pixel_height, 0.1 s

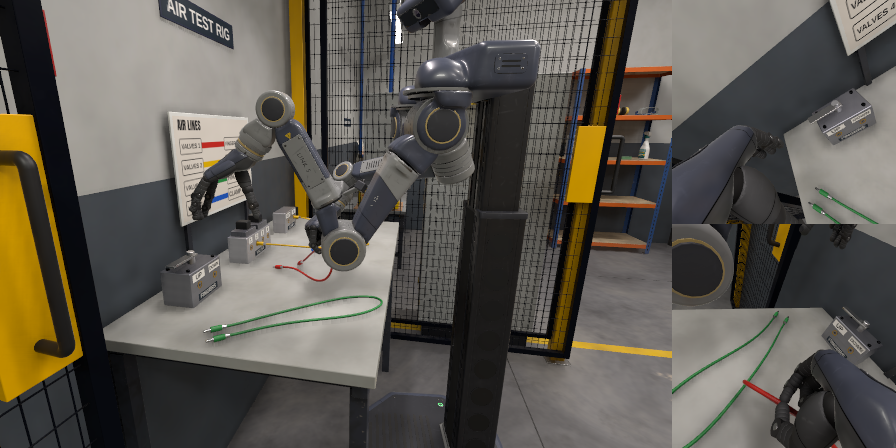R -29 324 903, 13 97 -22, -86 0 -52, 0, tips 19 38 107, 19 51 109, 7 45 63, -11 42 56, -22 42 51. L -224 168 726, 0 100 0, 100 0 -9, 96, tips 15 12 123, 21 -106 124, 4 -106 125, -13 -107 122, -28 -104 102. Base. Camera 430, 0 26 97, 100 0 0

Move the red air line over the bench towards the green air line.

R332270064497500498501t502524482i506478481m500500501r500500500l501499501 L229212262500500500500 B500500500
